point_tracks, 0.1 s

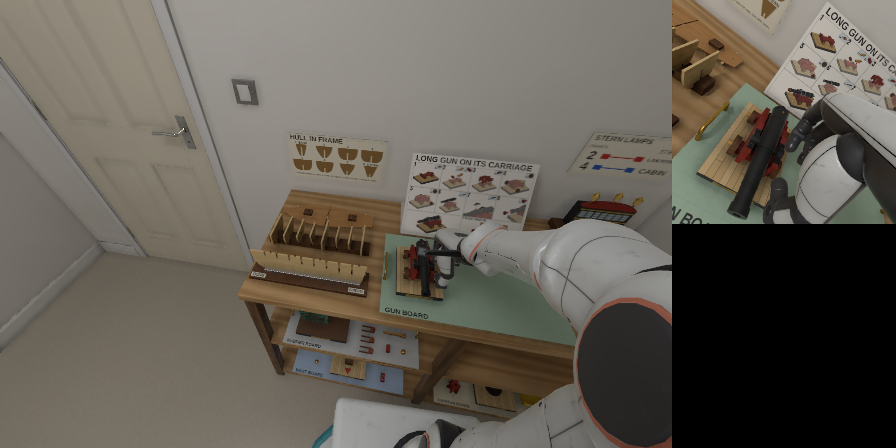R 287 132 779, -2 71 70, 18 -69 70, 24, tips 23 34 155, 24 98 156, 9 62 105, -14 57 93, -31 55 84. Base. Camera 1538, 0 -72 -69
0: (448.1, 241.5, 0.694)
1: (435.8, 275.6, 0.763)
2: (434.6, 263.1, 0.794)
3: (0.023, 0.034, 0.155)
4: (0.024, 0.098, 0.156)
5: (0.009, 0.062, 0.105)
6: (-0.014, 0.057, 0.093)
7: (-0.031, 0.055, 0.084)
base: (0.000, 0.000, 0.000)

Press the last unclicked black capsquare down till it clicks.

0: (447.1, 243.5, 0.700)
1: (434.9, 277.2, 0.769)
2: (433.8, 264.7, 0.800)
4: (0.023, 0.098, 0.156)
5: (0.009, 0.061, 0.105)
6: (-0.014, 0.057, 0.094)
7: (-0.030, 0.056, 0.083)
